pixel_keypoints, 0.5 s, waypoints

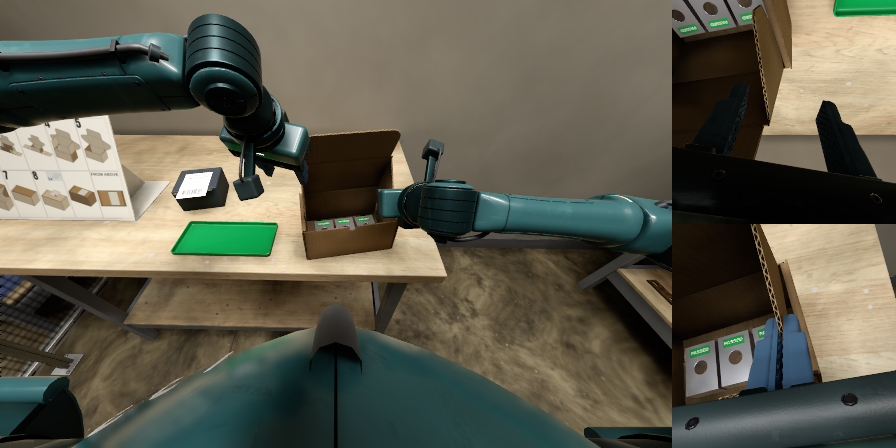R 122 -55 486, -8 -17 98, 100 -4 7, 2. L -91 -93 409, 5 23 97, -96 -26 11, 56. Base. Head 0 47. Camera 468, 0 -68 -73

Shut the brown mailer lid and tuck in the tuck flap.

R577468507552461506559461505 L410241484428343490453372436 B500500500 E500499
